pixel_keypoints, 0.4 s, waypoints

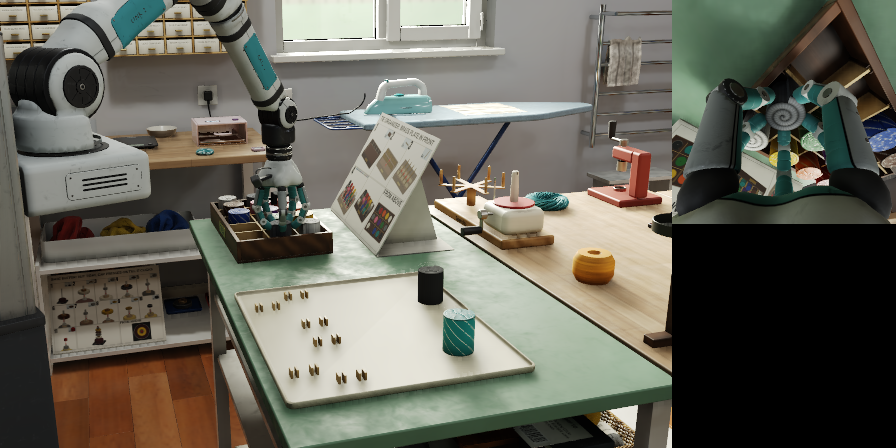R -126 -5 1855, 1 96 28, -15 -28 95, 45, tips 0 -31 146, 29 -9 147, 18 24 146, -18 25 146, -29 -10 147. Base. Camera 1396, -1 -96 -28

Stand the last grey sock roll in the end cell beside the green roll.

R443422501446502505443493497t500511496i483505493m491488494r509487494l516506493 B500500500
